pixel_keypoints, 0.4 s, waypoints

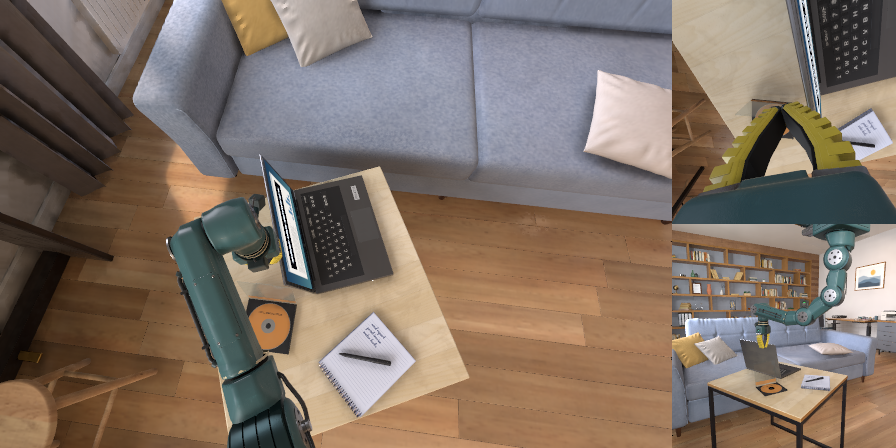R -152 77 680, 0 33 94, 97 -23 8, 0. Base. Camera 1474, 0 -36 -93

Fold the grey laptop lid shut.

R467518515468537517479531516 B500500500
